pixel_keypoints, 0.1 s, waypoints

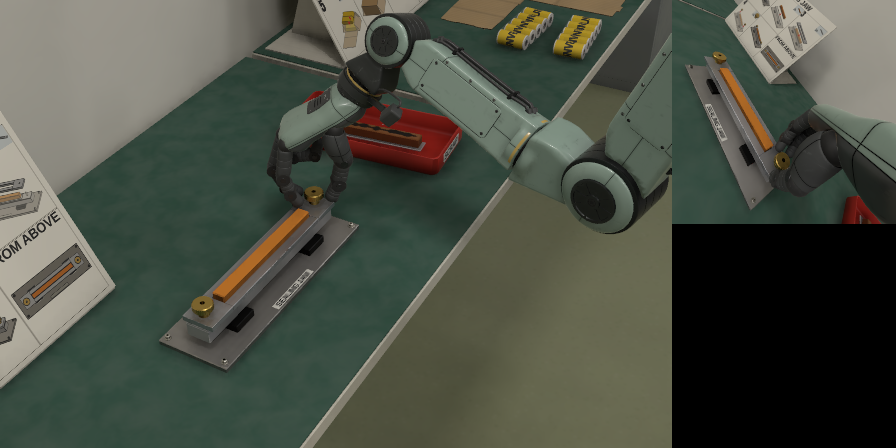R -32 -48 1401, 4 79 61, -100 2 4, 31, tips 20 31 149, 31 80 150, 8 82 150, -13 48 79. Camera 1737, -4 -79 -61

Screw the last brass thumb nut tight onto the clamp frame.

R473344500487448501468449500t500505500i500493499m501494500r500500500
